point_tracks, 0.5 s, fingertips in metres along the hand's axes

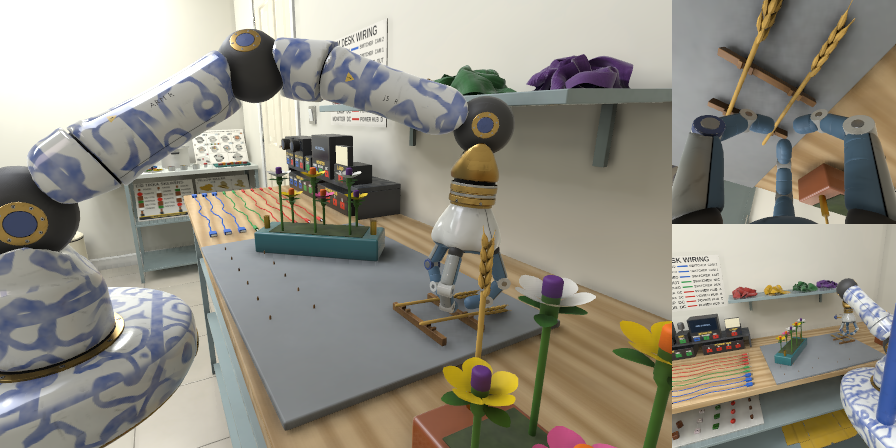R 171 118 558, -8 97 22, 43 23 -87, 24, tips 0 -20 133, 17 10 133, -17 10 133. Base. Camera 323, -3 -96 -28
0: (466.6, 224.0, 0.531)
1: (443.6, 299.1, 0.577)
2: (465.1, 311.9, 0.538)
3 thumb: (0.000, -0.020, 0.133)
4 index: (0.017, 0.010, 0.133)
5 middle: (-0.017, 0.010, 0.133)
base: (0.000, 0.000, 0.000)

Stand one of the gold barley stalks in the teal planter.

0: (465.8, 237.8, 0.537)
1: (443.2, 310.8, 0.583)
2: (464.1, 324.3, 0.545)
3 thumb: (0.000, -0.021, 0.132)
4 index: (0.017, 0.010, 0.132)
5 middle: (-0.017, 0.010, 0.132)
